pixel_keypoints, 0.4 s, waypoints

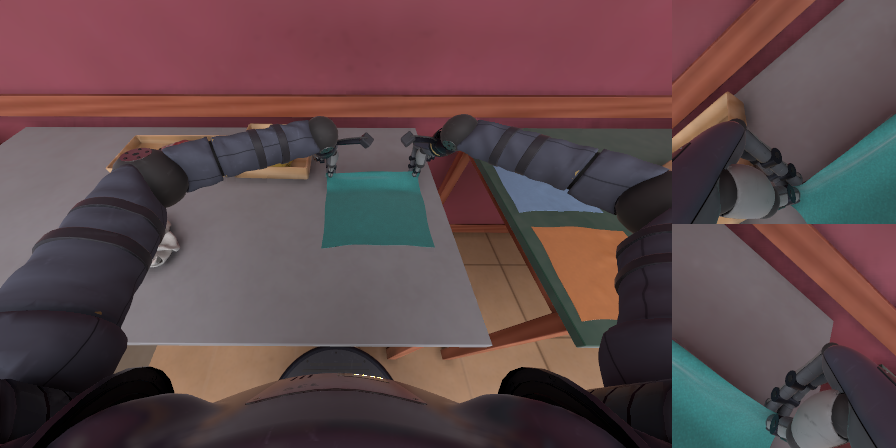R 245 -169 699, 0 57 82, -4 -82 57, 0, tips 16 35 125, 25 48 125, 7 49 126, -10 43 56, -22 42 51. L -16 -165 697, 0 57 82, 0 82 -57, 0, tips 15 -39 126, 24 -51 126, 7 -52 127, -10 -43 56, -22 -42 51. Base. Head 0 54. Camera 522, 0 -58 -81

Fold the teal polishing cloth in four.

R598365422582422437581415437t501514495i498495498m498493497r500500500l500500500 L492367418493423435493417435t501485495i498506498m499507496r500500500l501501501 B500500500
